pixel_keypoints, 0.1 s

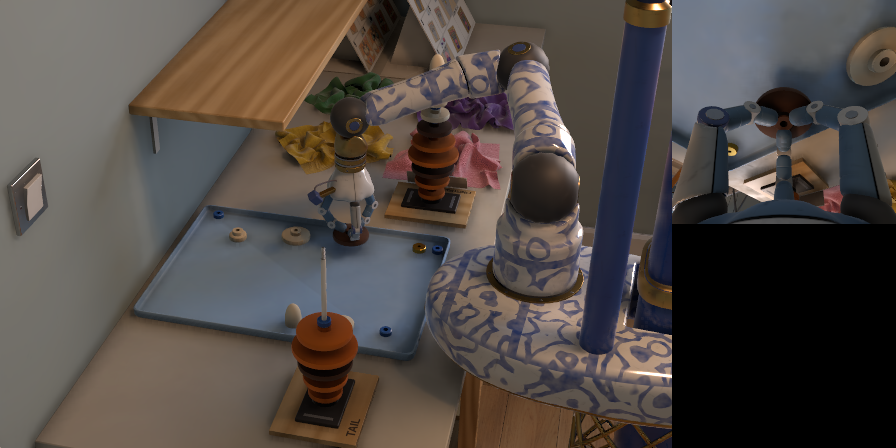R 29 16 2108, 1 85 53, -20 -52 83, 16, tips 0 -16 132, 14 7 132, -14 8 131. Base. Camera 1184, -1 -84 -54

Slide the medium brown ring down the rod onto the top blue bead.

R513431498514515501513507495t500504497i492496495m508496495 B500500500
